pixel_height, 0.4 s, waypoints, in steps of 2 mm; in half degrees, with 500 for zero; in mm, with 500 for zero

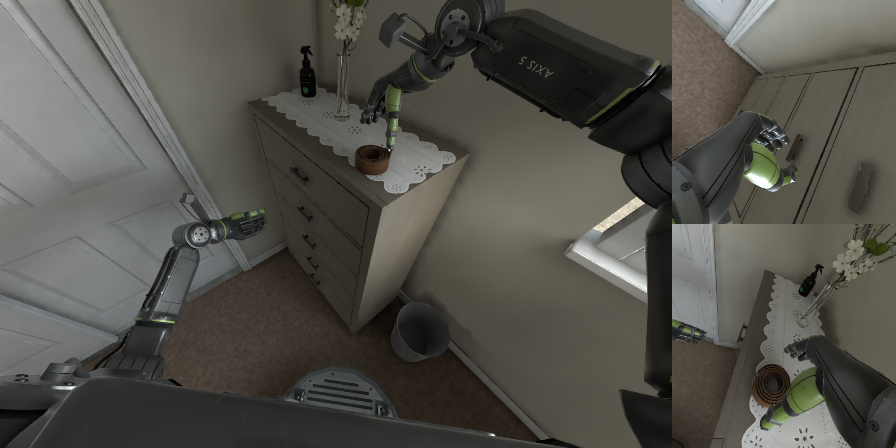R 91 242 476, -17 98 -7, -35 1 94, 96, tips 15 -12 123, 21 106 124, 4 106 125, -13 107 122, -28 104 102. L -243 534 498, 80 10 59, 40 -82 -41, 34, tips 15 -22 124, 21 -71 125, 4 -72 125, -12 -72 122, -27 -74 109. Camera 1370, 0 76 65, 100 0 0

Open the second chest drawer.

R373131558500495502500 L280218381470483463501t500500500i500500500m500500500r500500500l500500499
